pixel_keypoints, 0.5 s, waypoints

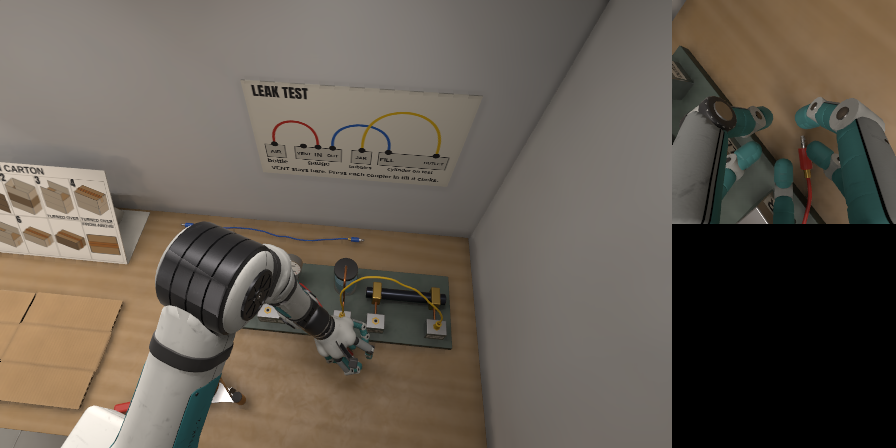R 54 321 961, 53 58 62, -79 8 60, 42, tips 0 -29 147, 28 -9 147, 17 24 146, -17 23 147, -28 -9 146. Base. Camera 1069, 0 -53 -85

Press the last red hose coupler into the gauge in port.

R492667509527696512509689510t500500500i500500500m500500500r501500500l500500500 B500500500
